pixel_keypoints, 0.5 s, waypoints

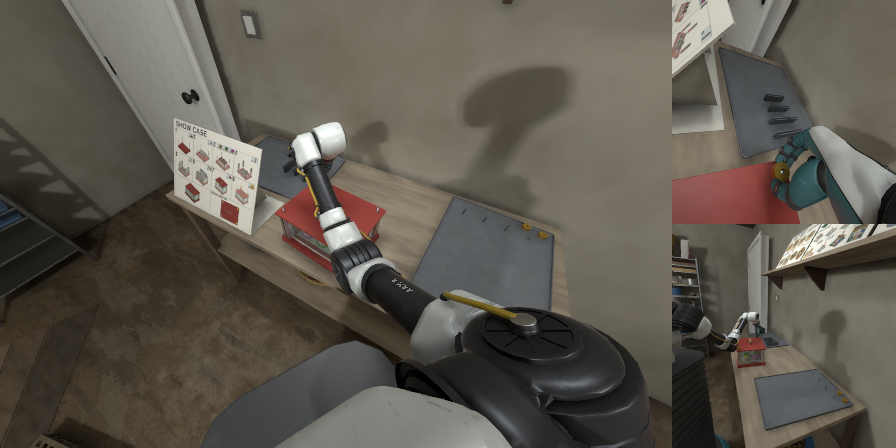R -60 -151 761, -1 66 75, -26 -73 64, 20, tips 15 29 124, 24 64 125, 6 65 125, -10 40 65, -21 39 59. Base. Camera 637, 1 -65 -76

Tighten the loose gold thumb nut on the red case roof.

R480384498481436505481429492t503522492i498487496m499489496r500500494l501501496 B500500500
